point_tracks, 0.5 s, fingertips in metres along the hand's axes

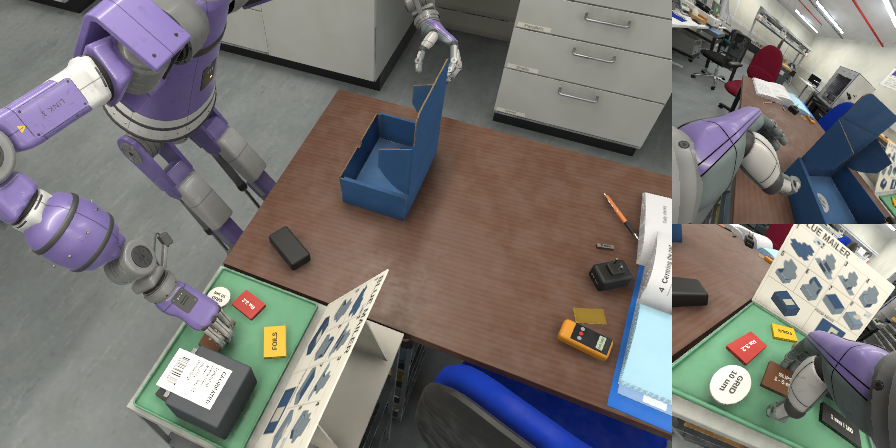R -250 202 1117, 8 57 82, 89 34 -32, 59, tips 15 10 125, 21 82 125, 4 86 125, -12 84 121. L 238 -375 1363, -35 92 -15, -92 -30 27, 52, tips 15 -14 124, 21 -81 126, 4 -80 125, -12 -81 122. Base. Camera 1771, -4 -60 -80
0: (193.7, 296.3, 1.018)
1: (194.9, 315.9, 1.129)
2: (227.0, 331.4, 1.104)
3 thumb: (0.015, 0.010, 0.125)
4 index: (0.021, 0.082, 0.125)
5 middle: (0.004, 0.086, 0.125)
6 ring: (-0.012, 0.084, 0.121)
10: (447.3, 27.8, 1.381)
11: (417.7, 67.0, 1.372)
12: (445.9, 73.7, 1.353)
13 thumb: (0.015, -0.014, 0.124)
14 index: (0.021, -0.081, 0.126)
15 middle: (0.004, -0.080, 0.125)
16 ring: (-0.012, -0.081, 0.122)
base: (0.000, 0.000, 0.000)

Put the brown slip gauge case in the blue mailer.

0: (195.3, 301.7, 1.004)
1: (196.6, 320.4, 1.116)
2: (230.7, 332.5, 1.095)
3 thumb: (0.015, 0.010, 0.124)
4 index: (0.021, 0.083, 0.125)
5 middle: (0.004, 0.082, 0.126)
6 ring: (-0.012, 0.084, 0.122)
10: (447.3, 27.8, 1.380)
11: (417.7, 67.1, 1.372)
12: (445.8, 73.8, 1.353)
